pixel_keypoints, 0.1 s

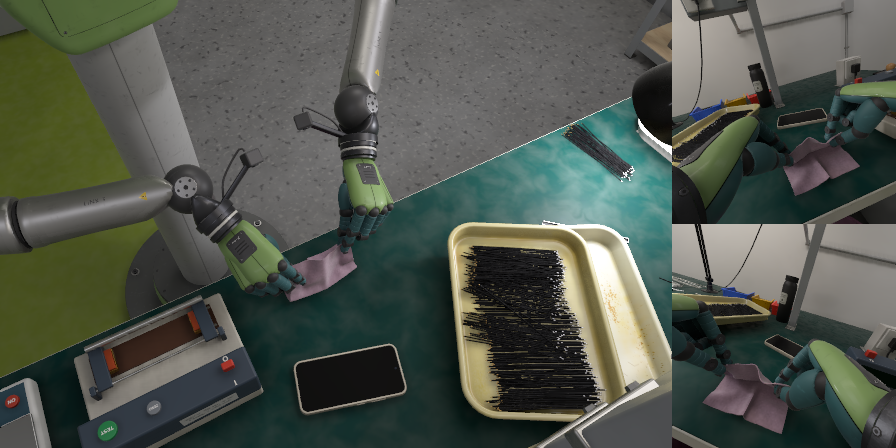R -61 90 815, 51 49 71, 46 54 -71, 0, tips 15 36 124, 18 49 125, 6 45 63, -11 43 56, -22 42 51. L 14 30 841, -28 85 44, -45 -52 72, 0, tips 16 -43 126, 17 -57 127, 6 -45 63, -10 -43 56, -22 -42 51. Camera 783, 2 -53 -85

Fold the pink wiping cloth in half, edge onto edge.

R408520529457574512462584510t502510497i501489495m500500501r500500500l500500500 L521423539501518524507527517t500485495i502515495m500500500r500501500l501501500
